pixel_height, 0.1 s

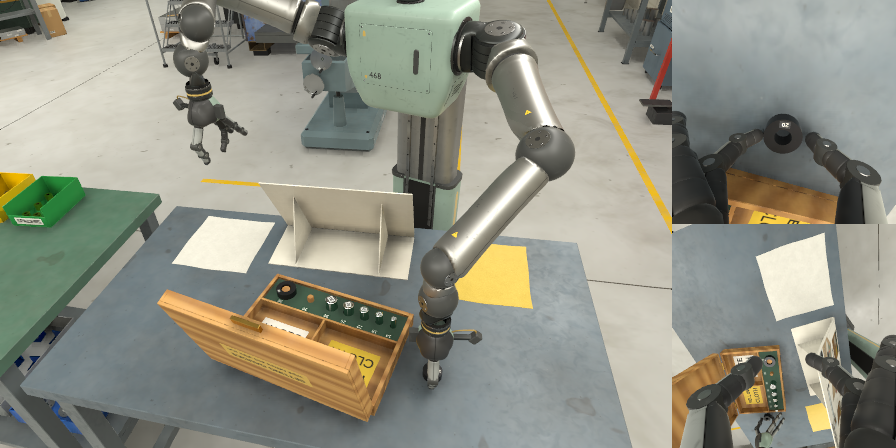R -345 538 1034, 0 100 0, 44 0 90, 49, tips 0 -34 145, 23 102 129, 0 33 147, -23 102 129. L 158 897 616, 1 100 0, -16 0 -99, 48, tips 0 34 145, 23 -102 129, 0 -32 146, -23 -101 130. Base. Camera 919, -4 61 79, 100 7 0

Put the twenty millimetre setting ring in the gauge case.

R214151381500500500501t500500500i500500500m500500500r500500500 L431368022500500500491t500495500i500500500m500505500r500499499 B500500500
